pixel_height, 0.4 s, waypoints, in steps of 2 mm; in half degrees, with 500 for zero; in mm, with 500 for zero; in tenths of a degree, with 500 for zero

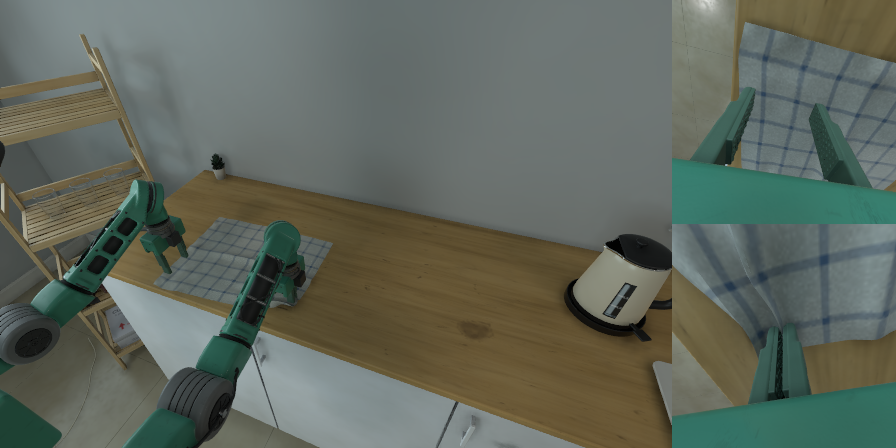R -145 795 623, 0 100 0, 37 0 93, 2. L -498 734 723, 0 100 0, 37 0 93, 60. Base. Camera 1655, -2 63 77, 100 3 0

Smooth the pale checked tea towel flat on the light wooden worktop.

R291303430500500501517 L187271457500500499498 B500499500
